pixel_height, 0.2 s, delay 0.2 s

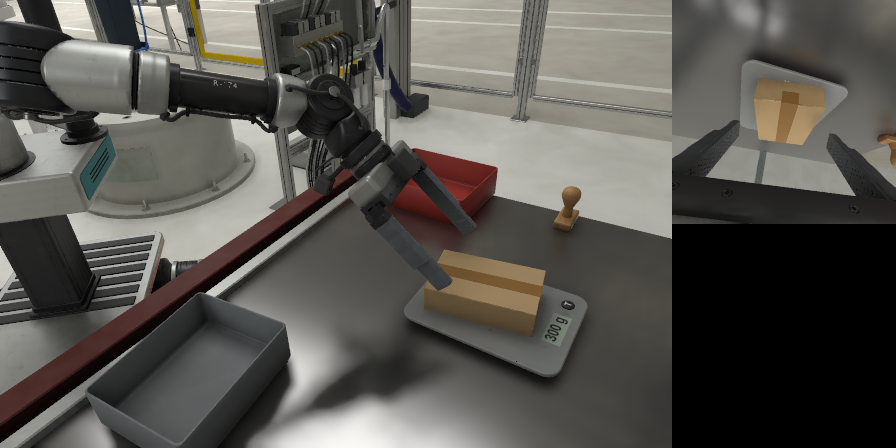R 137 414 562, 63 71 -31, 45 0 89, 128. Camera 512, -4 54 84, 100 7 0

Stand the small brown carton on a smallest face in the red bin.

R459259083500500500500
